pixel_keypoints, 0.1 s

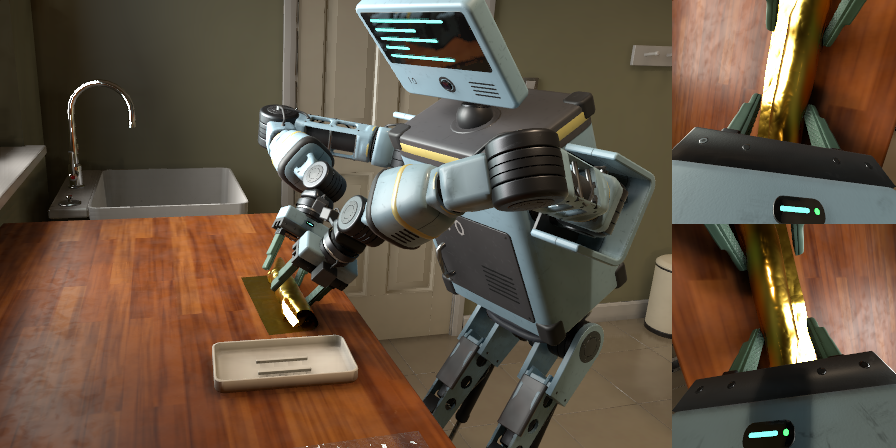R -104 95 1265, -39 87 -30, -79 -48 -38, 61. L -78 125 1170, -61 62 48, 79 49 38, 61. Camera 495, 4 -96 -29

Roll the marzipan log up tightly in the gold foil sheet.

R471492500 L496542500474615500438585500
